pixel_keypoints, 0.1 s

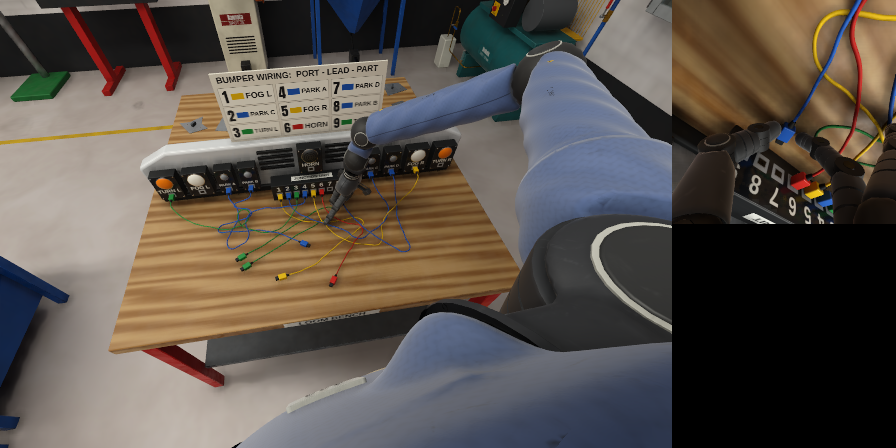R 32 -95 1160, -12 41 90, -63 67 -39, 69, tips 0 -15 175, 15 126 155, -15 27 180. Base. Head -30 53. Camera 1752, 0 -60 -80

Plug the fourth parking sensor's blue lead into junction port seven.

R512438501515451503499475499t500490499m500504497 B500500500
